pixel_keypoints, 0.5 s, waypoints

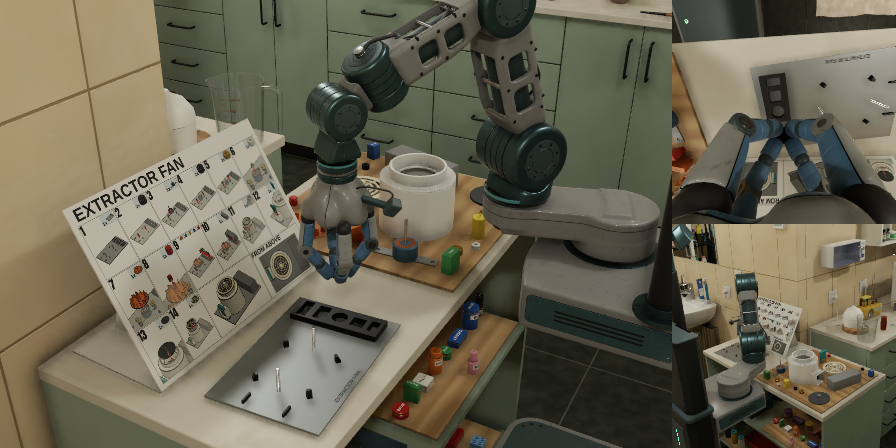R 4 69 1297, 1 88 48, -98 10 -16, 12, tips 0 -15 157, 15 0 157, 0 16 157, -16 0 157. Base. Camera 797, -1 -88 -47

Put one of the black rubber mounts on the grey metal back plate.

R471507466480609467467612468t500508496i485500492m500485492r515500492 B500500500
